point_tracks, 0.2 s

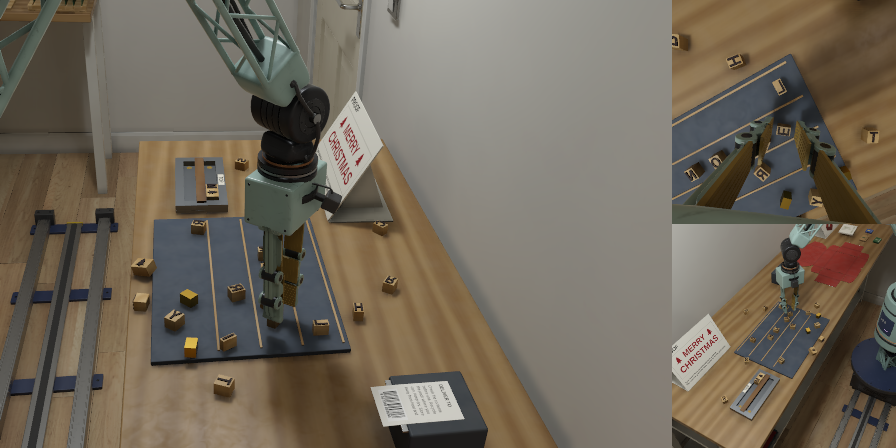R -91 124 1272, -8 86 50, -42 43 -80, 39. Base. Camera 820, 7 -86 -51
0: (283.1, 236.4, 1.211)
1: (288.5, 289.3, 1.295)
2: (271.3, 307.6, 1.248)
base: (0.000, 0.000, 0.000)

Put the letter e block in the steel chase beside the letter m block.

0: (282.8, 242.7, 1.217)
1: (287.7, 295.6, 1.300)
2: (271.7, 312.7, 1.256)
